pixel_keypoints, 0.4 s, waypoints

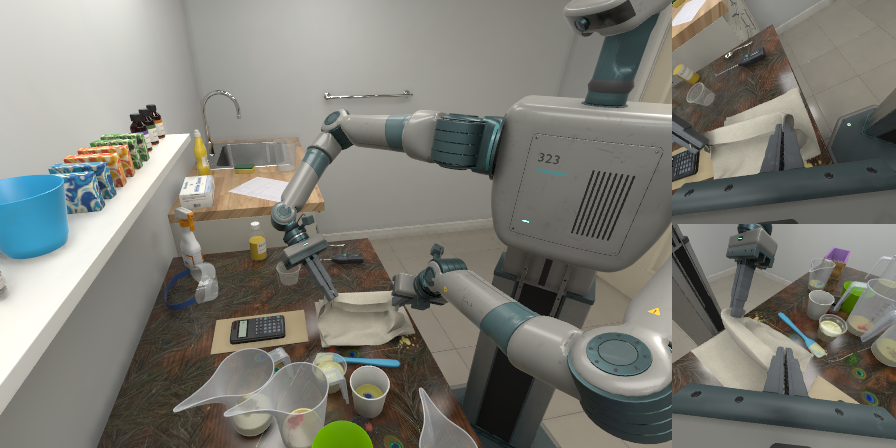R -12 191 939, 53 82 -20, -75 34 -56, 3. L 168 211 948, -23 40 89, 96 22 15, 3. Camera 1508, 0 -89 -46

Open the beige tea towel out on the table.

R471547507495601509490605513 L580599513562613512557612513
